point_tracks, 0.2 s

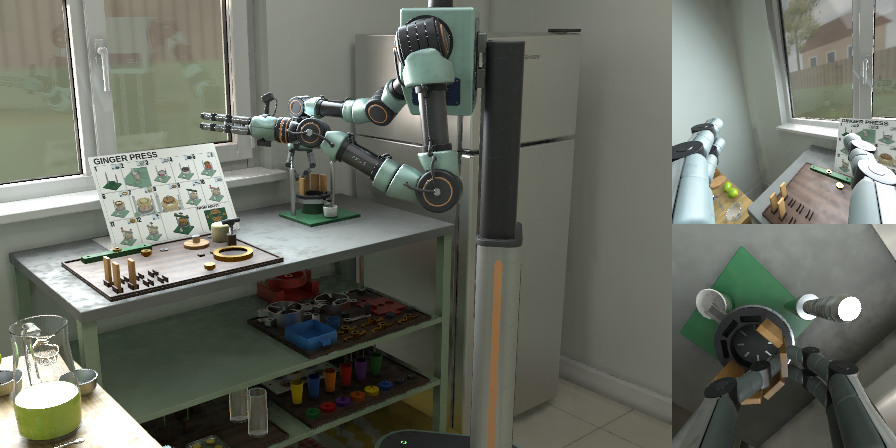R -122 -165 2601, -3 97 25, -99 -6 11, 2, tips 0 -10 145, 12 9 146, -12 9 146. L -277 -239 1804, -97 -13 21, 22 -8 97, 126, tips 0 75 145, 12 -74 147, -12 -74 147. Base. Camera 650, -1 -97 -26
0: (300.0, 139.6, 2.571)
1: (302.5, 174.8, 2.600)
2: (296.1, 174.5, 2.602)
3: (0.000, -0.010, 0.145)
4: (0.012, 0.009, 0.146)
5: (-0.012, 0.009, 0.146)
10: (266.0, 127.5, 1.779)
11: (228.9, 123.6, 1.875)
12: (206.0, 120.6, 1.733)
13: (0.000, 0.075, 0.145)
14: (0.012, -0.074, 0.147)
15: (-0.012, -0.074, 0.147)
base: (0.000, 0.000, 0.000)

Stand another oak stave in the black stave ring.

0: (300.1, 140.0, 2.571)
1: (302.2, 175.1, 2.600)
2: (296.4, 174.8, 2.602)
3: (0.000, 0.009, 0.135)
4: (0.012, -0.007, 0.139)
5: (-0.012, -0.007, 0.139)
10: (266.2, 127.4, 1.779)
11: (229.0, 123.5, 1.875)
12: (206.1, 120.5, 1.733)
